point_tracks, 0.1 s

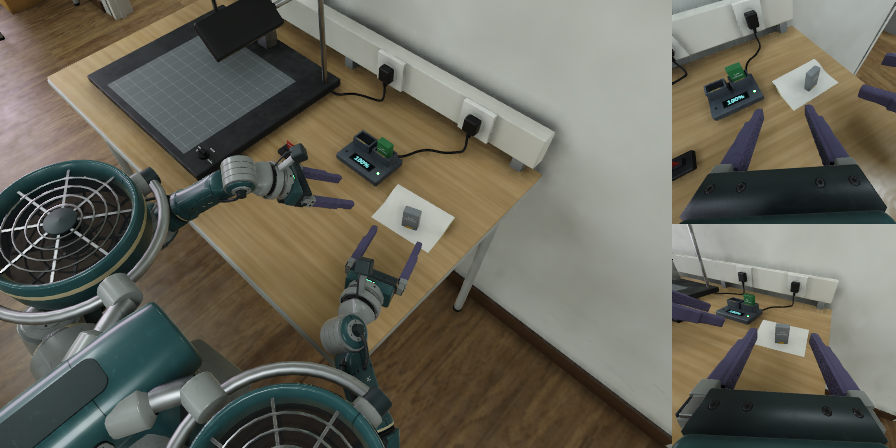R 109 31 895, 42 -62 66, 90 34 -26, 77. L 10 -67 973, 78 8 62, 35 77 -53, 60. Camera 864, -3 -56 -83
0: (369.3, 284.7, 0.815)
1: (369.5, 230.6, 0.907)
2: (418.2, 248.9, 0.882)
10: (290.4, 182.7, 0.899)
11: (347.2, 205.2, 0.952)
12: (333.3, 175.9, 0.994)

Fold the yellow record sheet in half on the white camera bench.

done
